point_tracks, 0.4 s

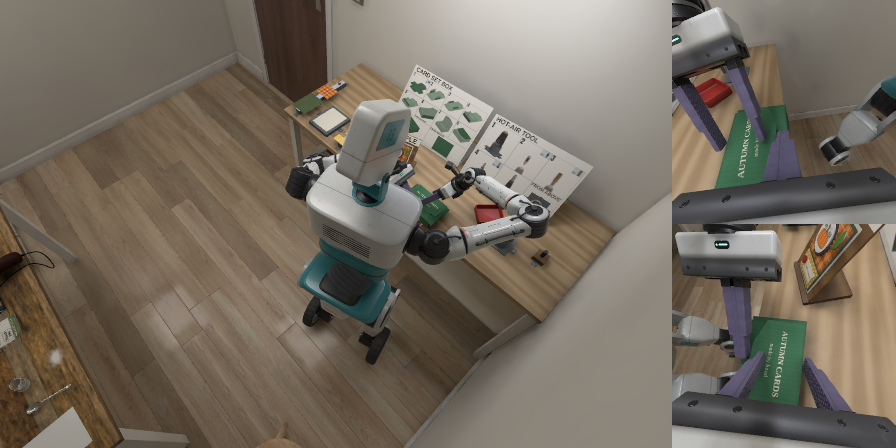R 402 -114 1595, -42 24 88, 73 -48 48, 72. L 333 -77 1575, 51 82 25, -75 57 -35, 0. Base. Camera 1365, -1 -52 -85
0: (448.1, 187.4, 1.490)
1: (422.3, 201.3, 1.573)
2: (435.5, 191.6, 1.617)
10: (400.7, 180.7, 1.545)
11: (412.3, 206.2, 1.572)
12: (415.5, 203.5, 1.578)
base: (0.000, 0.000, 0.000)

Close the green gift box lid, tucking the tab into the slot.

0: (447.9, 187.8, 1.492)
1: (422.3, 201.7, 1.576)
2: (435.5, 192.0, 1.620)
10: (401.1, 180.4, 1.545)
11: (412.8, 205.8, 1.571)
12: (416.0, 203.2, 1.578)
